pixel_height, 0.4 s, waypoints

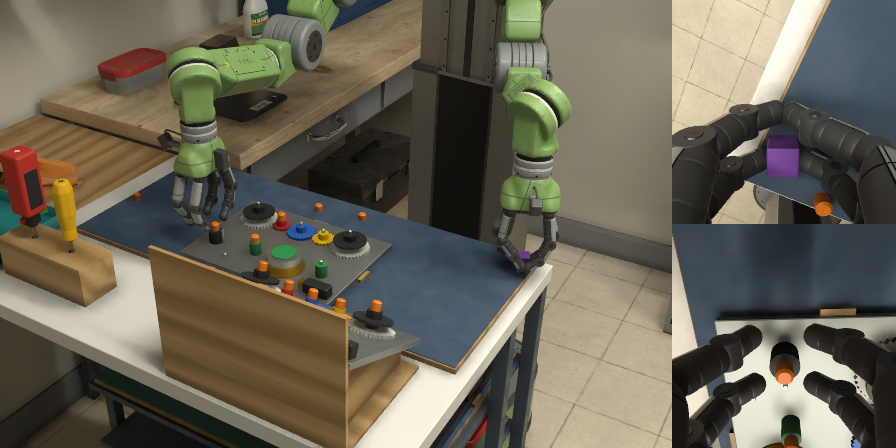R -228 725 1278, 0 100 0, 53 0 85, 26, tips 18 -21 147, 18 21 146, -18 21 147, -18 -21 146. L 303 758 1182, -2 99 -14, -99 0 14, 0, tips 18 5 146, 18 -6 146, -18 -17 146, -18 16 146. Base. Camera 793, 0 50 86, 100 1 0

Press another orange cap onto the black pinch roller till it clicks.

R205210077500502500501t500500500i500499500m500500500r500499500 L522259035500499500500t500490495i500515492m500513495r500487495 B500500500
